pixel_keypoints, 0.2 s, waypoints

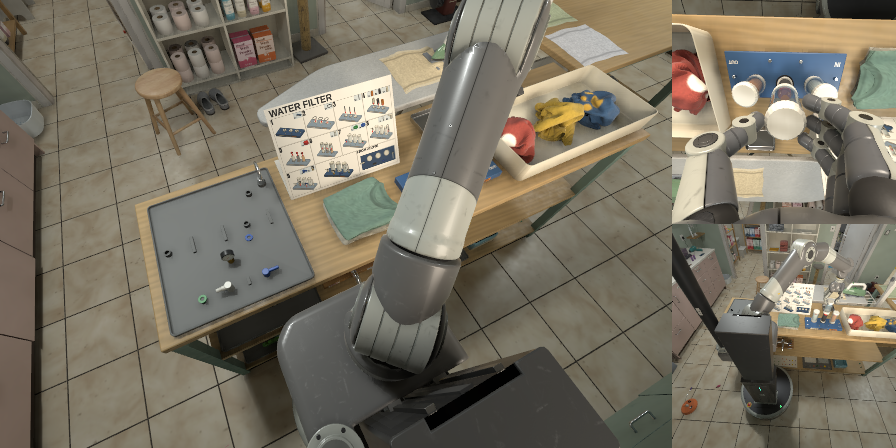R 386 -311 901, 0 49 87, -92 35 -19, 54, tips 0 -38 176, 30 32 178, 0 40 179, -30 32 178. Base. Head -26 60. Camera 894, 0 -50 -87

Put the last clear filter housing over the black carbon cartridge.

R649285509641336507624345510t500504500i500500500m500492499r500500500 B500500500
